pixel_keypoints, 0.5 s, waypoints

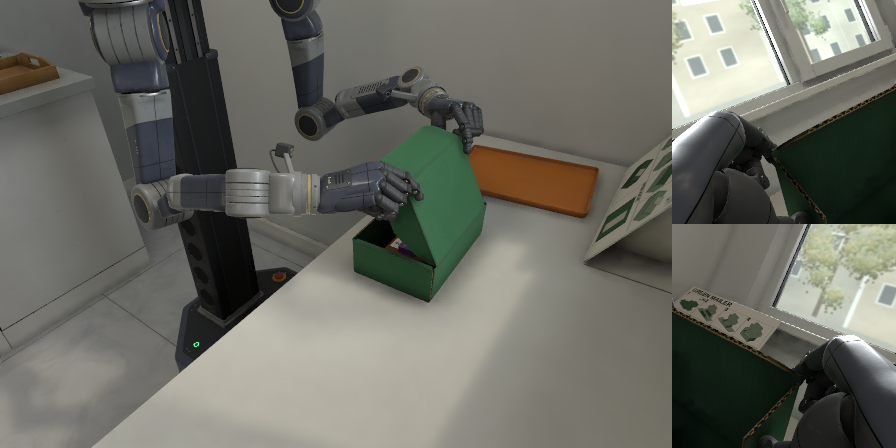R 103 -30 735, 76 41 49, 64 -52 -56, 25, tips 15 19 124, 15 76 126, 6 44 74, -10 40 66, -21 39 60. L 225 -131 870, 11 96 -25, -34 27 90, 25, tips 15 -19 125, 15 -75 125, 7 -44 74, -10 -40 66, -21 -39 60. Base. Camera 565, -4 -82 -57

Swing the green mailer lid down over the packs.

R491446560542504545558482550t502500500i501497500m500500500r500500500l500500500 L591335544599422536610409543t502500499i499500500m500500499l501500500
